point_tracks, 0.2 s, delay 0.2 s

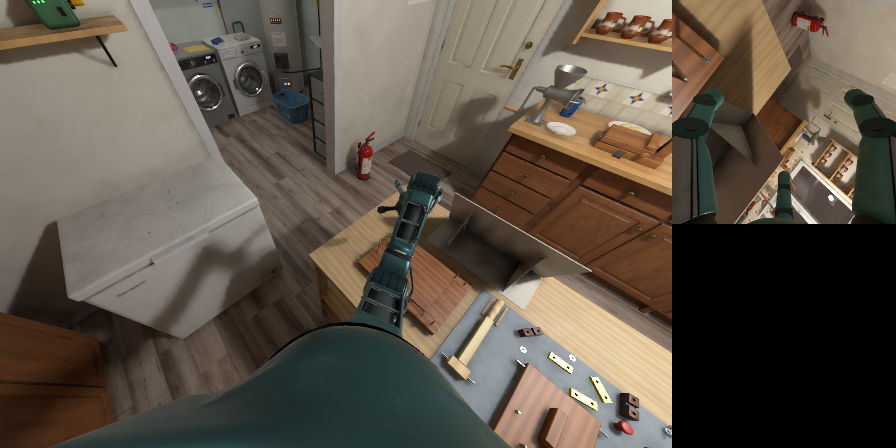R 267 -80 783, 33 -22 92, 32 -89 -33, 148, tips 0 -84 153, 73 42 153, -73 42 153. Base. Head 9 52. Camera 839, 0 -61 -79
0: (410.8, 205.2, 0.672)
1: (401.5, 221.6, 0.810)
2: (422.3, 177.2, 0.755)
3: (0.000, -0.084, 0.153)
4: (0.073, 0.042, 0.153)
5: (-0.073, 0.042, 0.153)
base: (0.000, 0.000, 0.000)
head: (0.157, 0.908)

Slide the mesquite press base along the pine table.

0: (410.4, 205.2, 0.673)
1: (401.3, 221.6, 0.810)
2: (422.1, 177.3, 0.755)
base: (0.000, 0.000, -0.150)
